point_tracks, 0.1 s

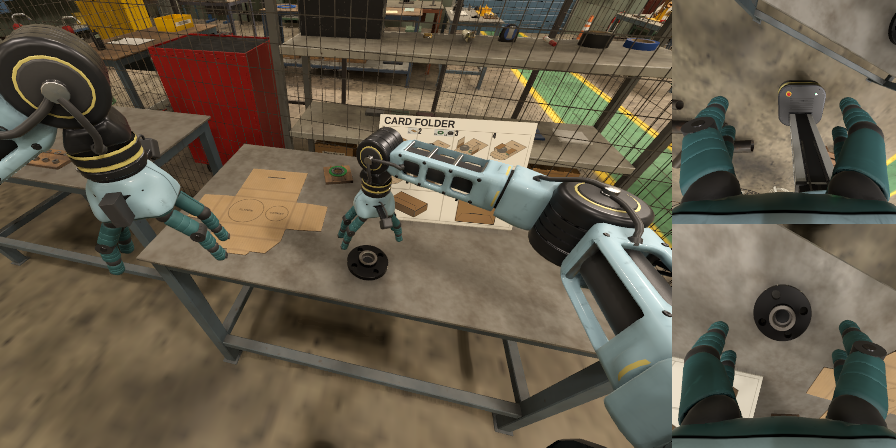R 81 26 642, 0 72 70, -98 13 -13, 112, tips 19 -66 131, 19 66 131, -19 66 131, -19 -66 131. L -230 35 381, 0 71 70, 98 -13 13, 112, tips 19 66 131, 19 -66 131, -19 -66 131, -19 66 131. Base. Camera 584, 0 -71 -70
0: (373.9, 194.0, 0.559)
1: (395.6, 230.5, 0.651)
2: (341.8, 238.0, 0.634)
3: (0.019, -0.066, 0.131)
4: (0.019, 0.066, 0.131)
5: (-0.019, 0.066, 0.131)
6: (-0.019, -0.066, 0.131)
10: (124.3, 176.8, 0.296)
11: (219.6, 241.6, 0.389)
12: (119.8, 254.8, 0.372)
13: (0.019, 0.066, 0.131)
14: (0.019, -0.066, 0.131)
15: (-0.019, -0.066, 0.131)
16: (-0.019, 0.066, 0.131)
base: (0.000, 0.000, 0.000)

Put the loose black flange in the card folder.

0: (371.6, 206.2, 0.580)
1: (392.7, 239.6, 0.673)
2: (340.6, 247.0, 0.655)
10: (124.5, 176.9, 0.296)
11: (219.8, 241.6, 0.389)
12: (119.9, 254.8, 0.372)
